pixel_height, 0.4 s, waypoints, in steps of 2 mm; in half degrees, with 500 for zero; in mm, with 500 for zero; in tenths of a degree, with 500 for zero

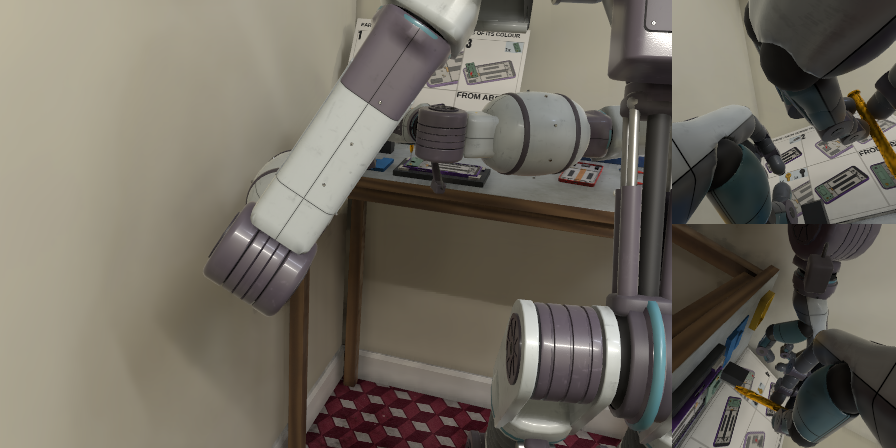R 162 319 1388, 39 7 92, -92 -3 39, 3, tips 21 44 153, 33 68 155, 9 69 154. L 85 350 1492, 44 36 82, 4 91 -42, 3, tips 24 -41 133, 27 -75 135, 9 -54 93. Base. Camera 1254, 1 37 93, 100 -3 0

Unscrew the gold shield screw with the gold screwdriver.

R411120466500500500497t502514495i498492497m499495498 L369121452500500500501t500500500i500499500m500500499
